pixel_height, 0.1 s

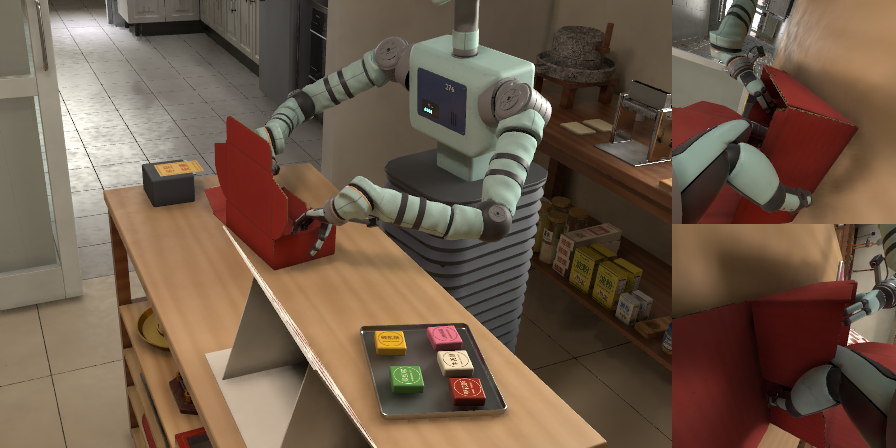R -178 859 1701, -59 75 -30, 56 12 -82, 0, tips 13 34 104, 18 43 106, 3 43 104. L -31 839 1524, -39 91 -13, 58 13 -81, 45, tips 13 -9 105, 18 -68 106, 3 -65 105. Base. Camera 877, 2 46 89, 100 -5 0

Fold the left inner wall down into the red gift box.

R247216013500500502500t504533480i497475485m501494497 L304249026487504498495t500494500i500500499m500499501 B500500500
